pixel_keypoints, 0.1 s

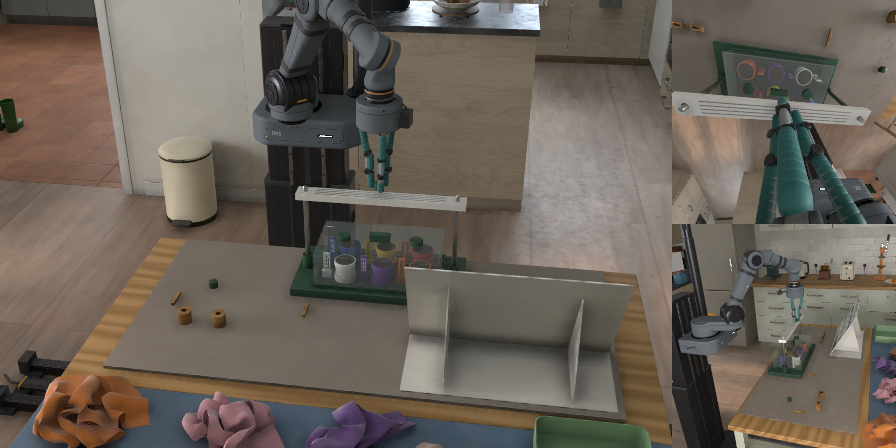R 96 -92 1944, 2 87 49, -77 32 -55, 21. Base. Camera 1141, -2 -88 -48

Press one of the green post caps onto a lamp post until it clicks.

R566360497570431496560438498 B500500500
